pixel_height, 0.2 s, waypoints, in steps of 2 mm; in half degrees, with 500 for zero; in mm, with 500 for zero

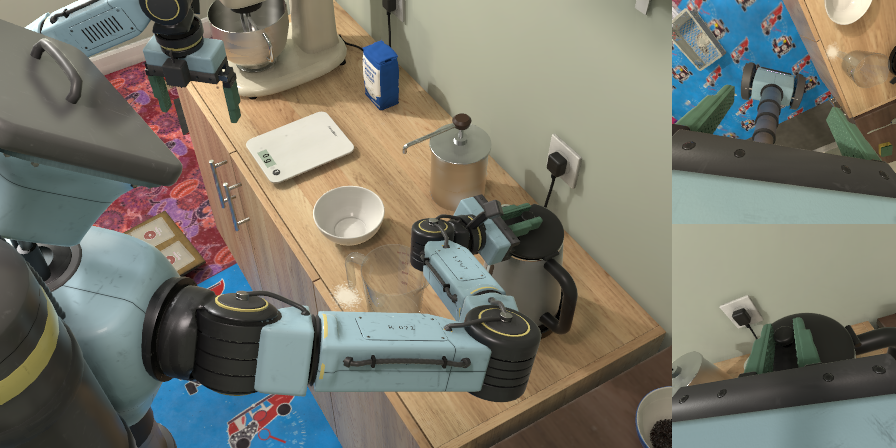R 259 1008 886, 84 26 47, 46 12 -88, 23. L -273 772 940, 0 100 0, 96 0 -30, 110. Camera 2056, -5 75 66, 100 7 0

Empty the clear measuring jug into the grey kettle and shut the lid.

R526217520488500494492 L198107642
